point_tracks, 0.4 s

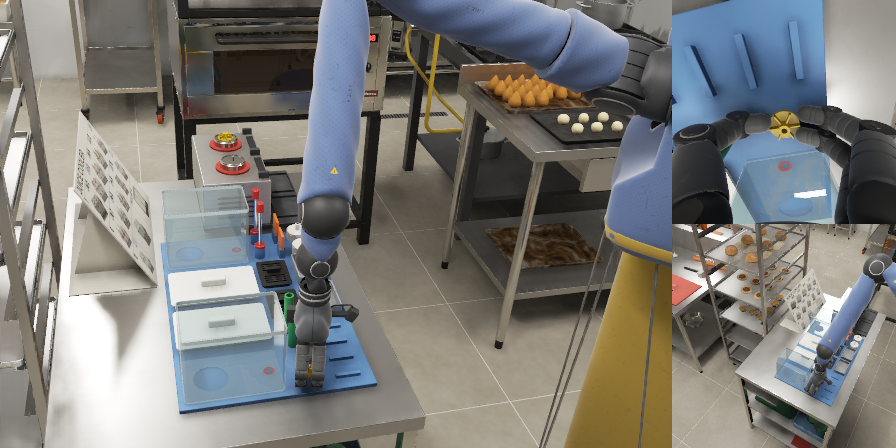R -53 289 1441, -7 86 50, 1 50 -86, 29, tips 0 -27 158, 15 24 160, -15 26 160. Base. Camera 1000, 6 -86 -51
0: (311.6, 321.5, 1.381)
1: (308.6, 361.7, 1.462)
2: (307.9, 378.5, 1.420)
3: (0.000, -0.027, 0.158)
4: (0.015, 0.024, 0.160)
5: (-0.015, 0.026, 0.160)
base: (0.000, 0.000, 0.000)

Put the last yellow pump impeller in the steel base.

0: (311.7, 322.0, 1.381)
1: (308.5, 364.9, 1.455)
2: (308.1, 376.0, 1.427)
3: (0.000, -0.023, 0.157)
4: (0.015, 0.022, 0.159)
5: (-0.015, 0.022, 0.159)
